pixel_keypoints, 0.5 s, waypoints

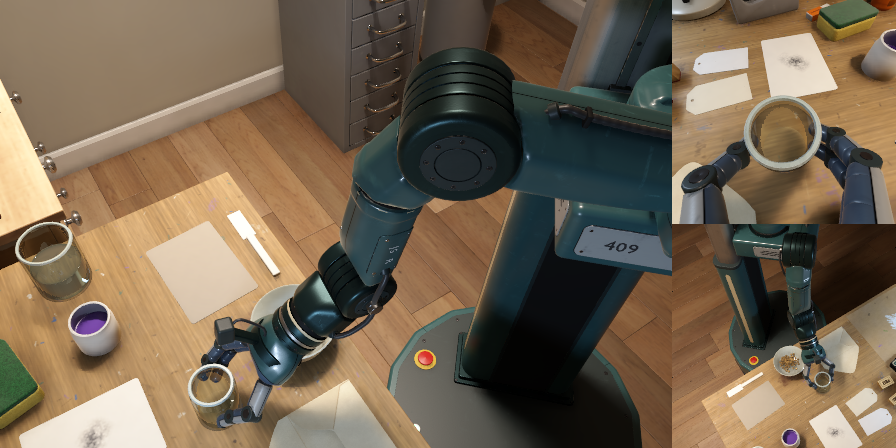R -136 199 733, -69 63 34, -36 -72 60, 45, tips 0 -30 122, 10 29 123, -10 29 123. Camera 1494, 0 -64 -77

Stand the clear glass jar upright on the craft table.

R453674515390789521379733509t500520495i500485497m500484497
